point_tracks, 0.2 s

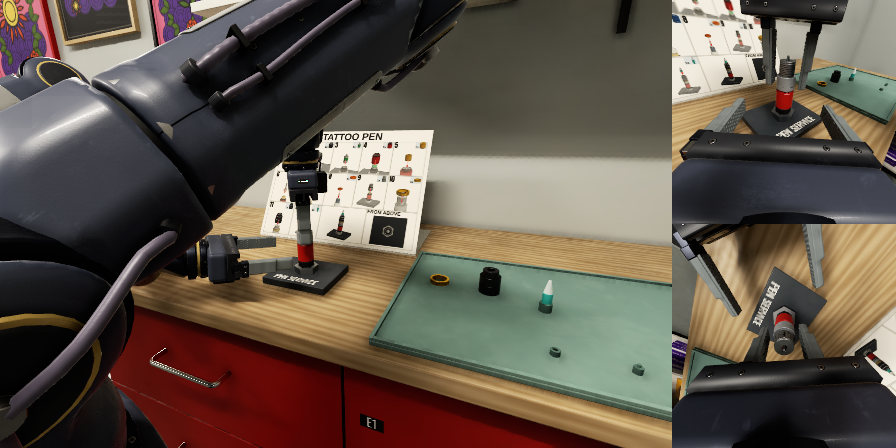R -59 18 636, 3 96 28, -16 -28 95, 42. L -108 51 625, 92 -4 39, 39 26 -89, 110. Base. Camera 288, -3 -96 -29
0: (299.5, 167.8, 0.602)
1: (304.5, 237.7, 0.606)
2: (302.0, 227.6, 0.665)
10: (206.1, 256.3, 0.578)
11: (285.1, 263.7, 0.567)
12: (268.3, 240.2, 0.682)
base: (0.000, 0.000, 0.000)

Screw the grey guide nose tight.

0: (299.7, 168.3, 0.602)
1: (312.3, 236.9, 0.612)
2: (295.0, 229.0, 0.660)
10: (206.2, 256.5, 0.578)
11: (285.2, 263.8, 0.567)
12: (268.4, 240.3, 0.682)
